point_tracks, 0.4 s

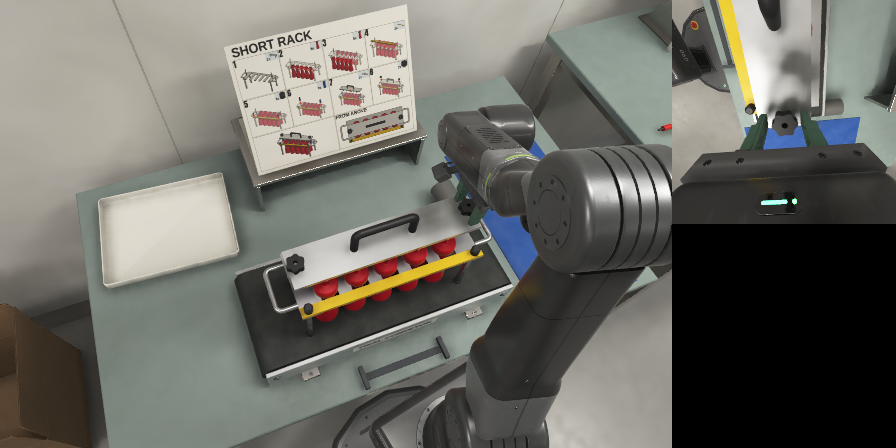R 254 -31 940, -2 50 87, -34 -82 46, 47. Base. Camera 1082, 1 -50 -87
0: (484.4, 169.9, 0.836)
1: (474.7, 220.8, 0.924)
2: (458.8, 193.1, 0.955)
base: (0.000, 0.000, 0.000)

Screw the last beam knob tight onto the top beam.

0: (484.4, 170.2, 0.836)
1: (483.5, 213.0, 0.934)
2: (450.0, 201.6, 0.946)
